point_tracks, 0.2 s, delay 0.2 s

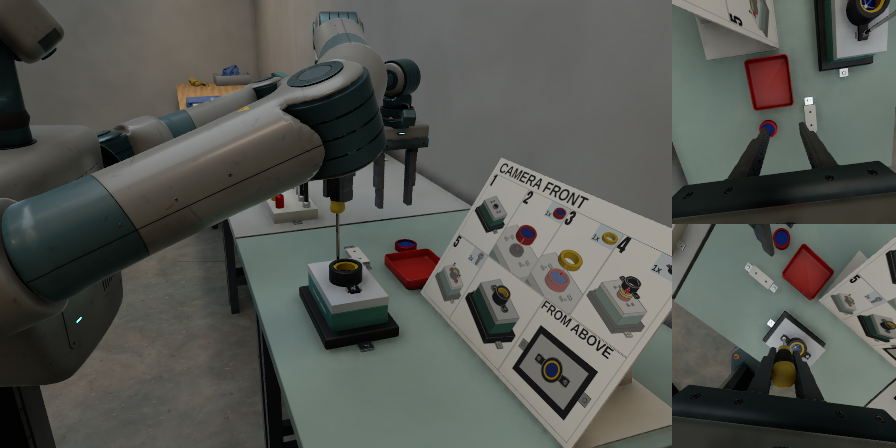R 3 -57 906, 0 93 37, 73 25 -63, 29. L 125 -51 1122, 0 93 37, -95 12 -28, 56. Base. Camera 511, -1 -93 -37
0: (336.8, 122.7, 0.862)
1: (326.7, 188.0, 0.922)
2: (347.1, 193.9, 0.891)
10: (394.6, 145.3, 1.077)
11: (376.4, 201.2, 1.112)
12: (408.3, 197.6, 1.133)
base: (0.000, 0.000, 0.000)

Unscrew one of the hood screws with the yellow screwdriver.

0: (336.0, 119.1, 0.860)
1: (330.1, 185.0, 0.919)
2: (343.0, 190.5, 0.889)
10: (394.8, 145.4, 1.077)
11: (376.5, 201.3, 1.112)
12: (408.4, 197.7, 1.133)
